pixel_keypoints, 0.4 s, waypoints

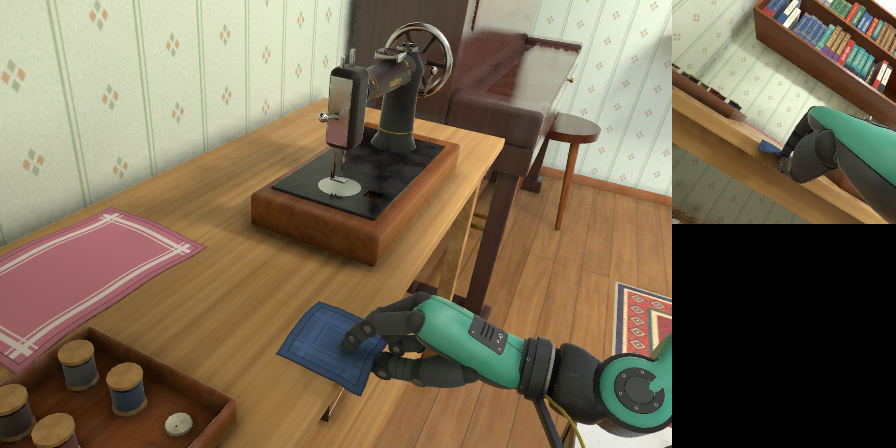R 37 157 594, -74 36 56, -53 -83 -17, 0, tips 22 57 151, 23 83 154, 9 55 86. Camera 424, 8 -86 -50

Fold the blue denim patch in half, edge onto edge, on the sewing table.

R605619487537699492523676496t500500500i500495499m500499501
